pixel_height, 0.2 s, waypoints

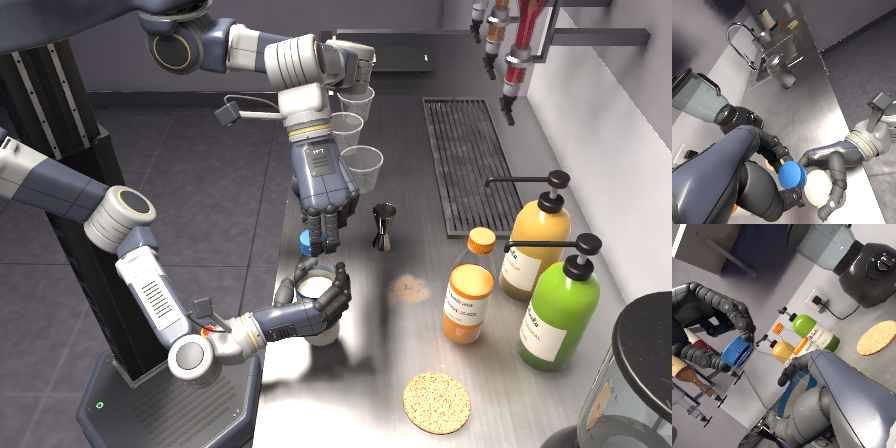R -20 625 585, 43 -13 89, 89 -13 -44, 32, tips 16 24 123, 22 73 124, 4 68 123, -13 69 121, -27 76 108. L -31 533 558, 0 100 0, -34 0 94, 26, tips 18 -24 124, 24 -67 126, 5 -63 125, -10 -43 56, -22 -42 51. Camera 749, 0 67 74, 100 0 0

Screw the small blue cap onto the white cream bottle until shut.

R324266125500500500485t501520496i499488499m500499500r500501500l500498500 L315236216500504500485t495468488i497518494m500512495r499500499l500500500
